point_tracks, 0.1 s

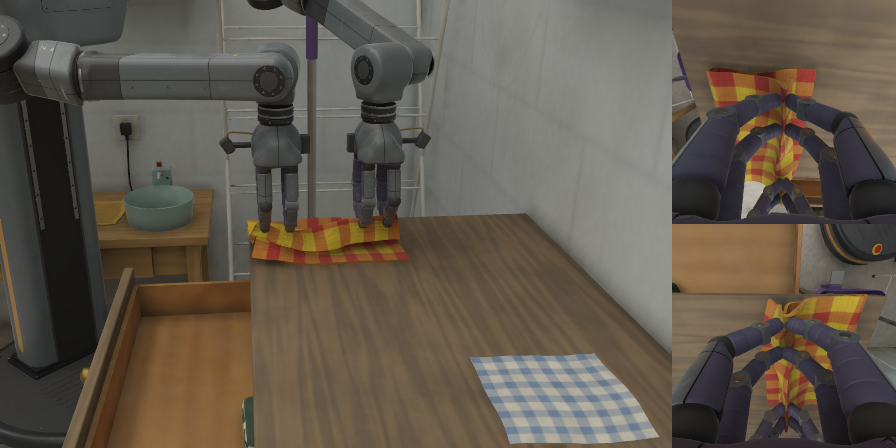R -103 -5 1243, -2 93 38, -16 -37 91, 0, tips 22 -9 174, 22 10 174, -22 4 176, -22 -8 177. L 69 -12 1270, -1 93 38, 16 38 -91, 1, tips 22 9 174, 22 -12 175, -22 -11 174, -22 9 175. Camera 1314, 1 -93 -38
0: (275.2, 154.4, 1.198)
1: (276.5, 222.5, 1.234)
2: (275.6, 218.2, 1.252)
3: (0.022, -0.009, 0.174)
4: (0.022, 0.010, 0.174)
5: (-0.022, 0.004, 0.176)
6: (-0.022, -0.008, 0.177)
10: (376.0, 151.5, 1.224)
11: (374.8, 218.4, 1.260)
12: (372.3, 214.0, 1.279)
13: (0.022, 0.009, 0.174)
14: (0.022, -0.012, 0.175)
15: (-0.022, -0.011, 0.174)
16: (-0.022, 0.009, 0.175)

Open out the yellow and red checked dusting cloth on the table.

0: (275.1, 154.3, 1.198)
1: (276.6, 223.3, 1.231)
2: (275.3, 217.3, 1.256)
3: (0.022, -0.024, 0.174)
4: (0.022, 0.021, 0.174)
5: (-0.022, 0.018, 0.174)
6: (-0.022, -0.019, 0.173)
10: (375.9, 151.4, 1.224)
11: (374.6, 218.1, 1.260)
12: (372.3, 214.0, 1.279)
13: (0.022, -0.022, 0.155)
14: (0.022, 0.032, 0.146)
15: (-0.022, 0.033, 0.144)
16: (-0.022, -0.035, 0.143)
